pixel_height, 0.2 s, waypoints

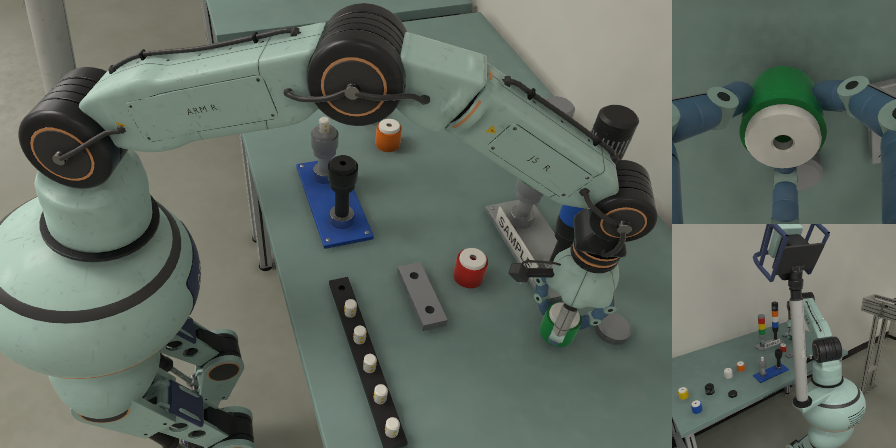R 342 759 520, 0 100 0, 51 0 86, 42, tips 0 -30 145, 25 14 146, -24 15 145. Base. Camera 804, 1 73 69, 100 -1 0

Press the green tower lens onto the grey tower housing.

R543294076500500500485t500531484i461479473m538477473 B500500500
